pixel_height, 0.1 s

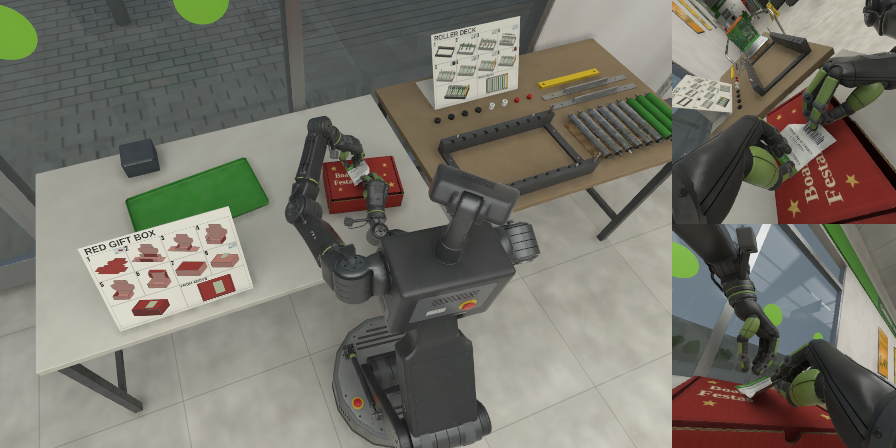R 130 1196 988, -21 41 89, 23 -86 45, 0, tips 16 44 123, 27 48 124, 4 50 125, -12 46 120, -27 49 110. L 78 1188 1048, 2 100 1, -96 2 -27, 11, tips 16 -36 123, 21 -61 125, 4 -64 124, -12 -63 122, -28 -65 109. Base. Camera 1319, 2 83 55, 100 -2 0

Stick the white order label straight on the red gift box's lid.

R365179117500500500500t502513494i493489494m500498499r500500500l500500500 L357166115499503502506t500505501i500498502m500500501r500500500l500500500 B500500500
